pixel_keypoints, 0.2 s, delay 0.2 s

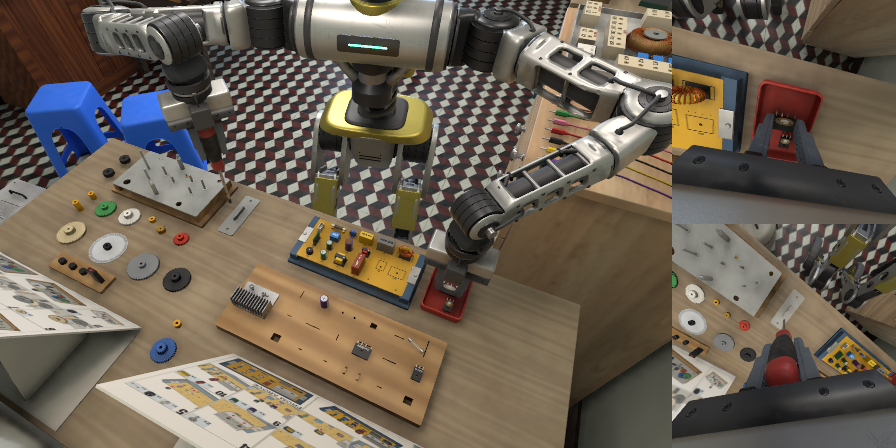R -231 -139 750, 3 63 77, 91 -33 24, 29. L 216 117 761, 3 63 77, 90 32 -30, 29. Base. Camera 673, -2 -64 -77

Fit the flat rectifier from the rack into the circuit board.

R357303500371390504382385495 L626535500629600497596582503 B500500500
